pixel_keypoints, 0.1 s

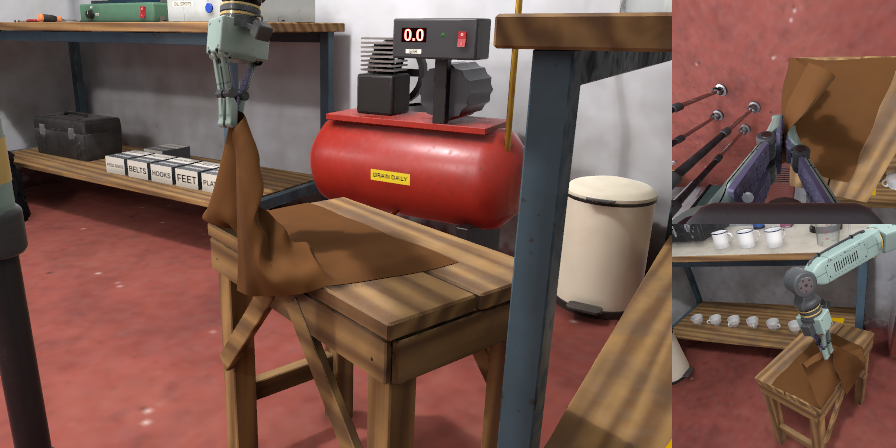R -163 -168 1010, -9 99 7, 80 3 60, 2. Camera 808, 0 -96 -30

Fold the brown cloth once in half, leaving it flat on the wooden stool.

R428237532420349535435350537
